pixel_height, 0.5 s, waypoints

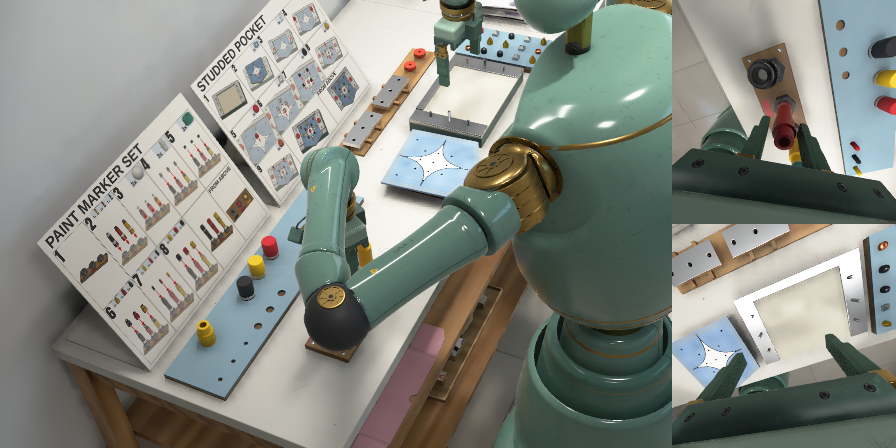R 112 1236 1710, 0 100 0, 58 0 81, 110. L -129 1260 1201, 0 100 -1, -53 1 85, 39. Base. Camera 1379, -8 69 72, 99 11 0

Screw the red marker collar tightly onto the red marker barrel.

L343263119500498500496 B500500500
